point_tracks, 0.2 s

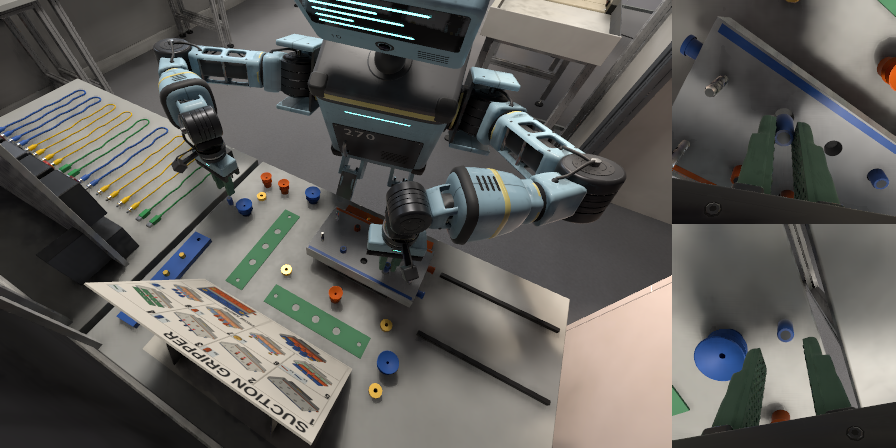R -308 -102 863, -4 58 82, -80 -51 32, 30. L 117 92 698, -3 57 82, -99 -12 5, 14. Base. Camera 729, 3 -58 -82
0: (212.4, 153.7, 0.766)
1: (230.7, 190.8, 0.855)
2: (218.3, 182.3, 0.871)
10: (397.2, 235.3, 0.599)
11: (379.2, 262.8, 0.699)
12: (394.5, 264.8, 0.697)
base: (0.000, 0.000, 0.000)

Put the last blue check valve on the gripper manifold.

0: (214.2, 158.6, 0.780)
1: (232.1, 194.5, 0.870)
2: (219.8, 186.1, 0.886)
10: (396.0, 238.6, 0.609)
11: (379.9, 265.5, 0.708)
12: (391.9, 267.0, 0.707)
